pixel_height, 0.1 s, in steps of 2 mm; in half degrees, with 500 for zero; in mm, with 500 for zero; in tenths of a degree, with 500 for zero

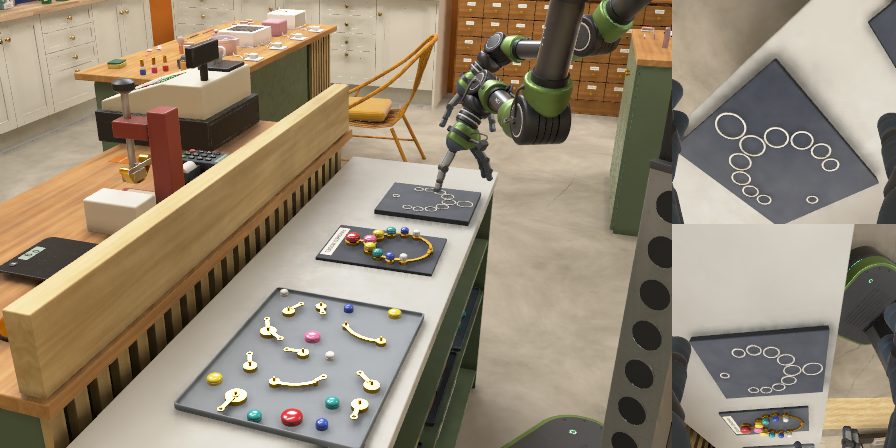R 391 616 2106, -8 97 -25, 95 0 -32, 126, tips 0 -75 146, 12 74 147, -12 74 147. L 322 658 1748, 6 100 2, -90 7 -43, 126, tips 0 75 145, 12 -74 147, -12 -74 147. Base. Camera 1608, 0 41 91, 100 0 0

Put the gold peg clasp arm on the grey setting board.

R467124496 L455187471501494499500 B500500500
